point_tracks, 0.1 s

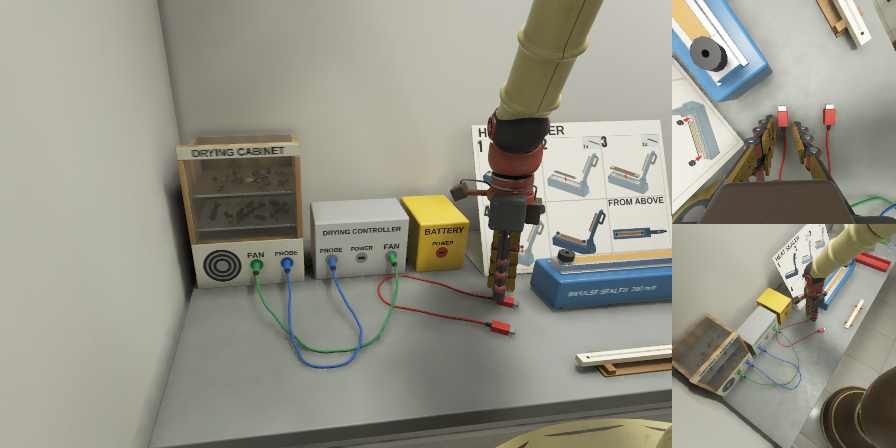R 289 107 751, 6 91 41, -42 39 -82, 28. Base. Camera 461, 0 -90 -44
0: (506.3, 221.4, 0.702)
1: (500.9, 277.0, 0.770)
2: (497.9, 291.0, 0.731)
base: (0.000, 0.000, 0.000)

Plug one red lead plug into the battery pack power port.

0: (505.3, 223.2, 0.705)
1: (500.0, 278.4, 0.773)
2: (496.9, 292.4, 0.734)
